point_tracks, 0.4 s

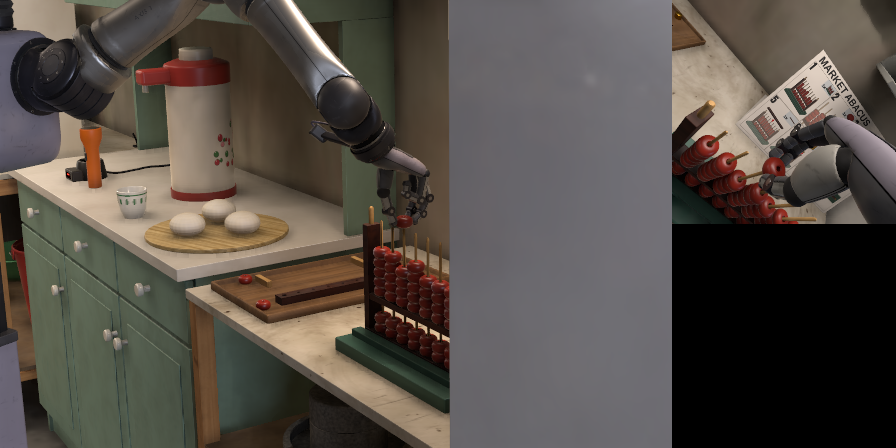R 96 -10 1611, 3 97 25, 88 -15 45, 17, tips 13 24 105, 20 53 105, 6 55 105, -8 36 47. Base. Camera 628, -3 -97 -25
0: (400.1, 133.5, 1.581)
1: (390.6, 217.7, 1.603)
2: (412.6, 214.0, 1.620)
3: (0.013, 0.024, 0.105)
4: (0.020, 0.053, 0.105)
5: (0.006, 0.055, 0.105)
6: (-0.008, 0.036, 0.047)
base: (0.000, 0.000, 0.000)

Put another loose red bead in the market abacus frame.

0: (399.6, 144.6, 1.585)
1: (394.5, 227.7, 1.610)
2: (407.7, 225.4, 1.620)
3: (0.014, 0.036, 0.102)
4: (0.019, 0.047, 0.104)
5: (0.005, 0.050, 0.103)
6: (-0.008, 0.035, 0.047)
